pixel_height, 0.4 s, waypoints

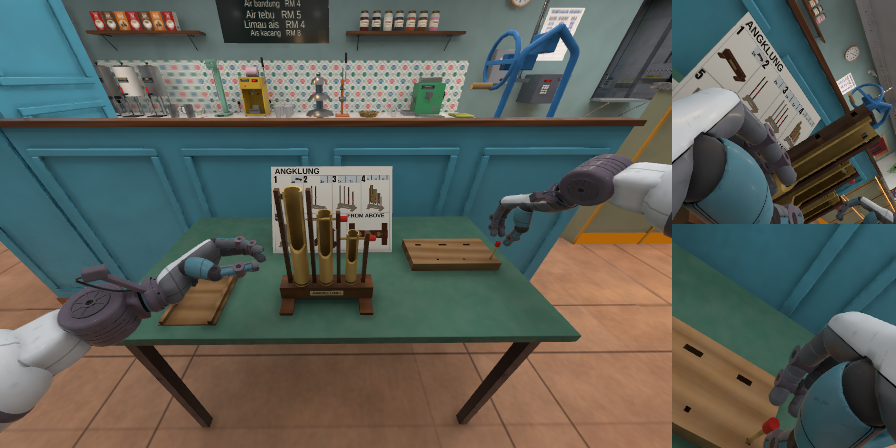R 500 393 541, 0 100 0, 0 0 100, 24, tips 21 36 154, 34 80 155, 9 80 155. L -175 319 355, 100 1 1, 1 0 -100, 20, tips 21 -38 153, 30 -78 154, 5 -78 155. Base. Head 0 33. Camera 522, 0 55 84, 100 0 0

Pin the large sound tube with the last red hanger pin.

R499241102500500500499t500500500i500500500m500500500 L252258203500500500501t500500500i500500500
